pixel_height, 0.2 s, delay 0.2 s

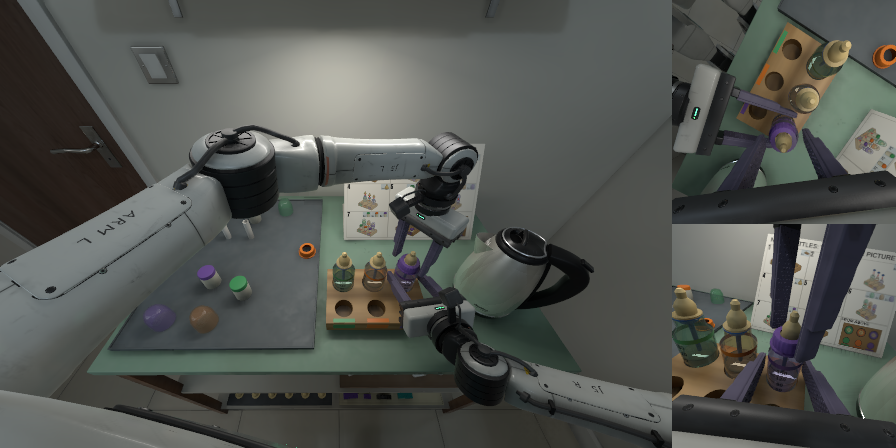R 174 486 316, -13 42 90, 99 0 14, 63. L 173 425 318, 0 100 0, -63 0 78, 64. Base. Head 12 44. Camera 558, 0 69 72, 100 0 0

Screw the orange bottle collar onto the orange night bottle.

R409290072 L407242182500475500500 B500500500 E499500
